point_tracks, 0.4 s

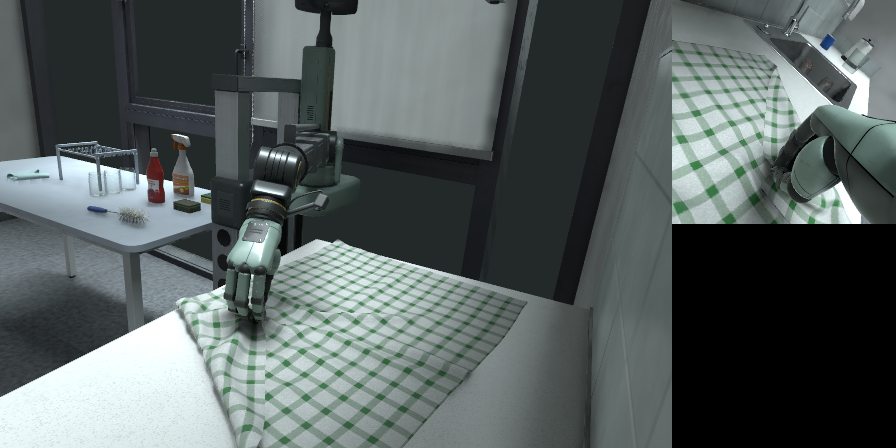R -120 133 696, -8 97 25, -19 23 -95, 0, tips 15 43 121, 21 57 124, 4 57 124, -13 56 122. Camera 1292, 7 -95 -30
0: (260.3, 234.6, 0.666)
1: (259.5, 306.3, 0.705)
2: (254.9, 311.6, 0.686)
3: (0.015, 0.043, 0.121)
4: (0.021, 0.057, 0.124)
5: (0.004, 0.057, 0.124)
6: (-0.013, 0.056, 0.122)

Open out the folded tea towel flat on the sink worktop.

0: (261.3, 218.7, 0.661)
1: (260.4, 291.8, 0.700)
2: (255.8, 296.7, 0.681)
3: (0.016, 0.051, 0.118)
4: (0.021, 0.049, 0.121)
5: (0.004, 0.054, 0.123)
6: (-0.013, 0.053, 0.122)
